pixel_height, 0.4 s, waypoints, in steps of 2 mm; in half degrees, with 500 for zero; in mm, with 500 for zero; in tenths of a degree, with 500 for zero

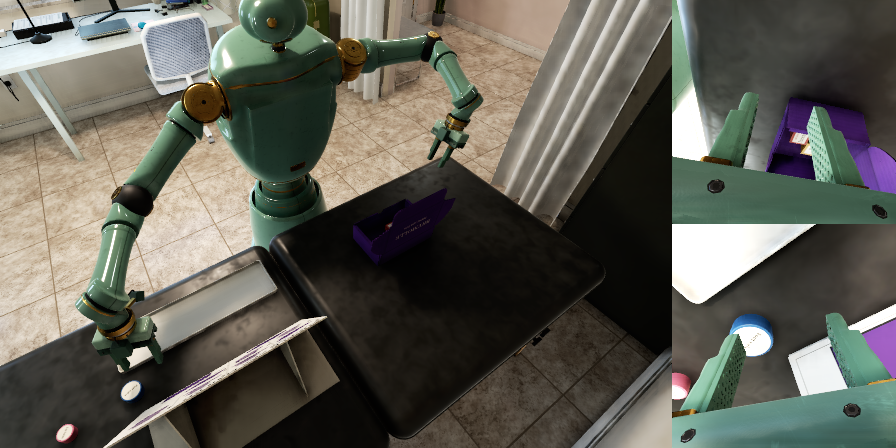R -472 837 327, 4 98 -20, 97 0 22, 65. L 324 759 969, -31 93 -20, 54 0 -84, 40. Base. Camera 1578, -1 74 67, 100 2 0

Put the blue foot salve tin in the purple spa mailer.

R141360371500500500500 L435159410500500500500 B500452499
